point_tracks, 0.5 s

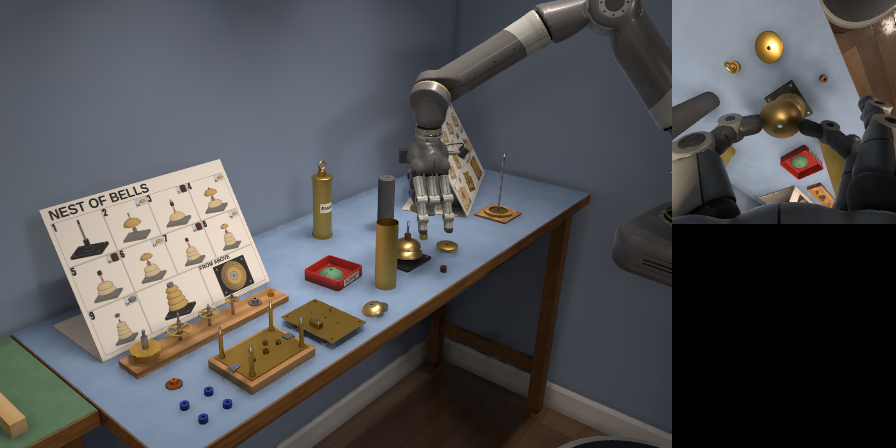R 205 -37 1542, -2 90 44, 19 43 -88, 44, tips 0 -39 160, 30 103 172, 0 28 159, -30 103 172. Camera 701, 0 -92 -39
0: (425.0, 160.4, 1.490)
1: (416.8, 202.2, 1.570)
2: (425.0, 213.2, 1.514)
3: (0.000, -0.039, 0.160)
4: (0.030, 0.103, 0.172)
5: (0.000, 0.028, 0.159)
6: (-0.030, 0.103, 0.172)

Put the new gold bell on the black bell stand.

0: (412.5, 168.7, 1.479)
1: (402.7, 211.8, 1.551)
2: (412.8, 220.2, 1.511)
3: (0.000, -0.035, 0.159)
5: (0.000, 0.022, 0.157)
6: (-0.030, 0.104, 0.171)
